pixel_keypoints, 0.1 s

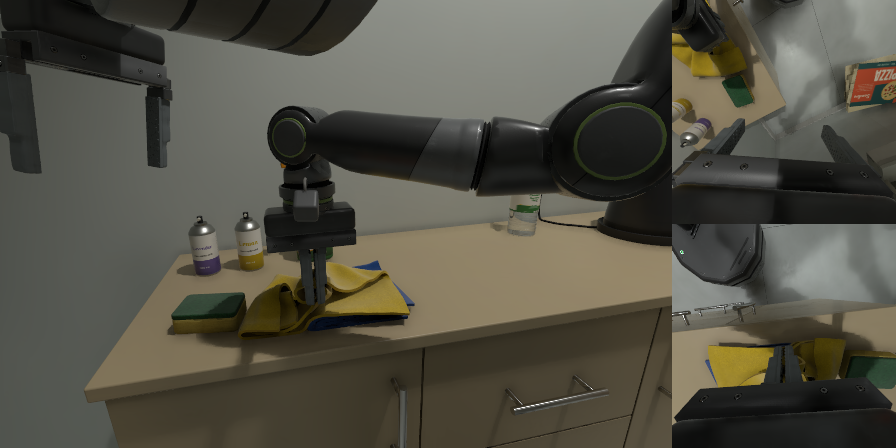R -29 95 452, 5 96 28, -99 9 -14, 3. L -225 -65 318, -11 96 25, -38 19 -91, 110. Camera 286, -4 -96 -29

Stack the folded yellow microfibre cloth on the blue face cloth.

R478445513491572512471574509 L258191500
